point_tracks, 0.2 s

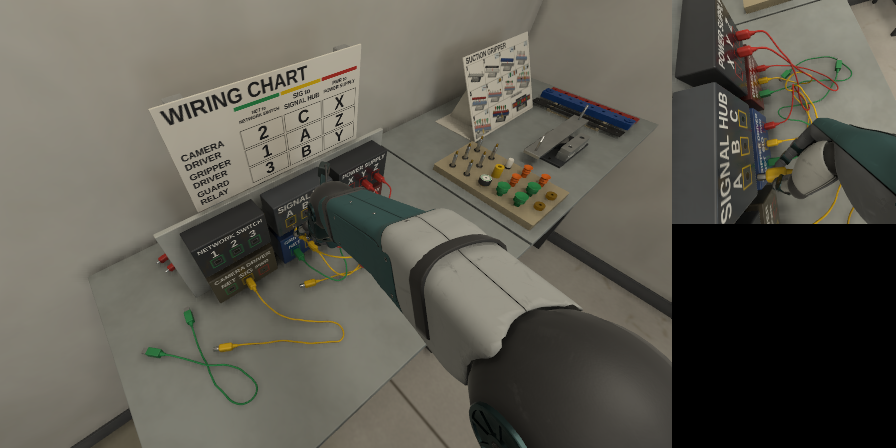R -71 19 697, -71 6 70, 66 41 63, 1, tips 7 34 124, 16 56 126, 7 45 63. Base. Head 53 49. Camera 698, 0 -66 -75
0: (342.2, 229.0, 0.613)
1: (299.6, 229.8, 0.690)
2: (306.6, 233.6, 0.704)
3: (0.007, 0.034, 0.124)
4: (0.016, 0.056, 0.126)
5: (0.007, 0.045, 0.063)
base: (0.000, 0.000, 0.000)
head: (0.918, 0.849)

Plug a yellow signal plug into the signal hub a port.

0: (344.8, 232.4, 0.610)
1: (301.9, 231.8, 0.688)
2: (308.4, 235.4, 0.701)
3: (0.012, 0.044, 0.122)
4: (0.018, 0.046, 0.123)
